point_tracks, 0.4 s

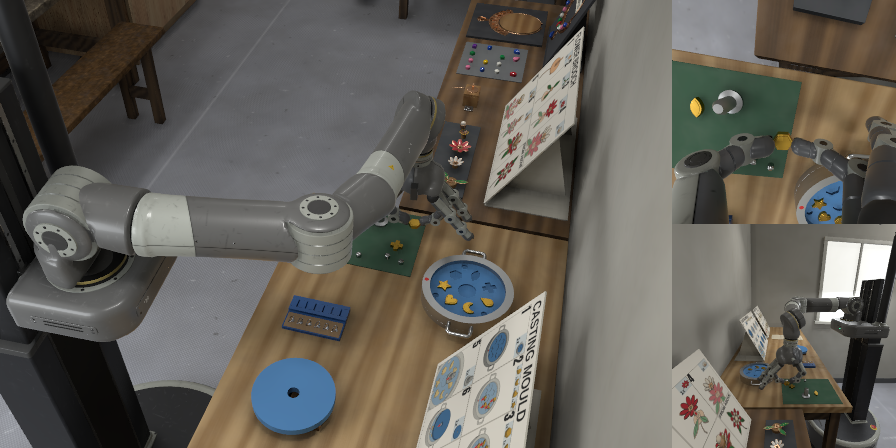R 173 -4 1556, 5 73 68, 98 9 -17, 19, tips 0 -23 158, 30 110 168, 0 19 160, -30 116 165. Camera 1122, -1 -72 -69
0: (415.9, 179.0, 1.474)
1: (405.3, 220.4, 1.560)
2: (423.2, 222.0, 1.553)
3: (0.000, -0.023, 0.158)
4: (0.030, 0.110, 0.168)
5: (0.000, 0.019, 0.160)
6: (-0.030, 0.116, 0.165)

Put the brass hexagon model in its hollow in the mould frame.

0: (427.4, 185.4, 1.445)
1: (420.2, 225.9, 1.532)
2: (428.6, 231.5, 1.519)
3: (0.000, -0.021, 0.157)
5: (0.000, 0.015, 0.159)
6: (-0.030, 0.117, 0.164)
